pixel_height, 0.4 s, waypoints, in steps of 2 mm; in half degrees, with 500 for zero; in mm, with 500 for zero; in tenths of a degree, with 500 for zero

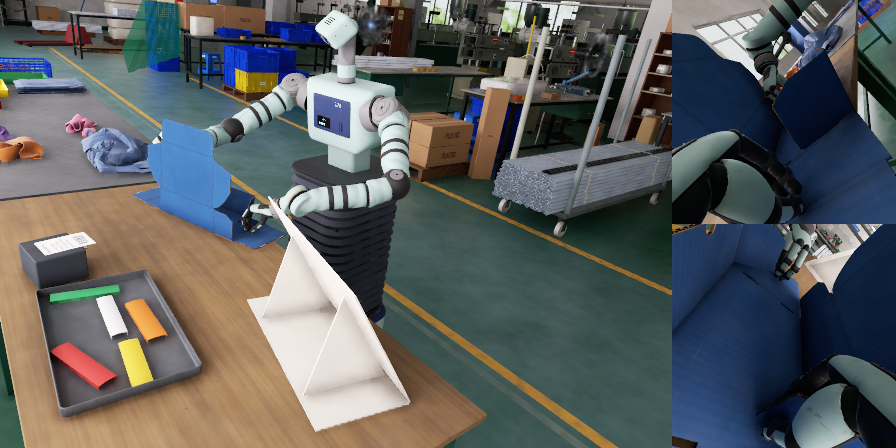R -455 644 1510, -2 100 -2, 53 0 -85, 0, tips 14 32 104, 17 41 104, 4 41 104. L -198 646 1368, -36 93 10, 89 37 -27, 1, tips 12 -33 104, 18 -47 105, 4 -47 105. Base. Camera 1462, 4 40 91, 100 -10 0

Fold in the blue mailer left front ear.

R179204406500500500500t505535478i498479487m501488493 L252228411505517510511t507511502i500500500m499500500 B500500500
